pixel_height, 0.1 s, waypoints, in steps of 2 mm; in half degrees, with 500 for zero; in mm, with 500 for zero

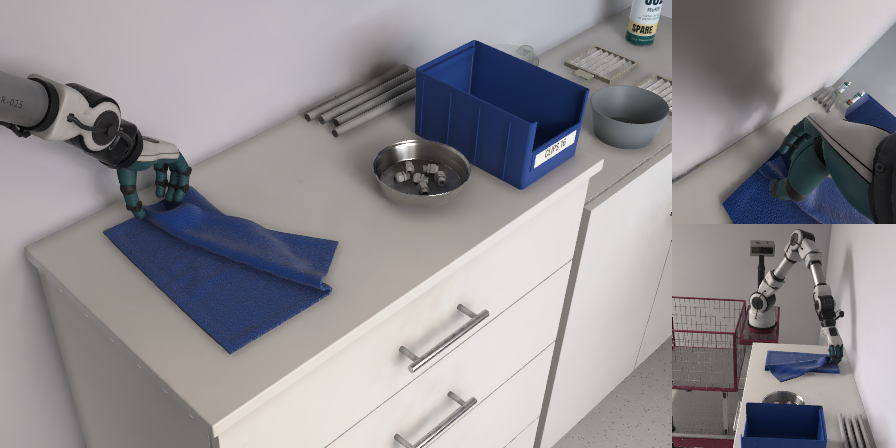R -274 797 1064, 0 100 0, 48 0 88, 41, tips 15 19 124, 21 74 125, 4 74 125, -13 75 121. Camera 1783, 0 62 78, 100 0 0

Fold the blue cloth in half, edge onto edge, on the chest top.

R150198494500500500499t500499500i499501499m500500500r500499500
